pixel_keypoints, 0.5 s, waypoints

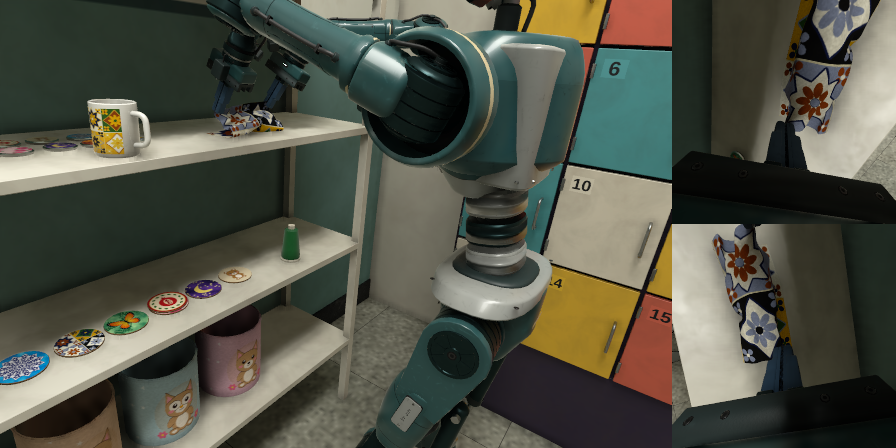R -180 -329 1169, -56 77 31, -71 -64 29, 2. L -278 -279 1031, -44 73 52, 71 64 -30, 1. Camera 1302, 7 -93 -36

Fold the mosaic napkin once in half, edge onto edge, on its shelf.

R446279529429340525424336524 L390276532379347527375344525
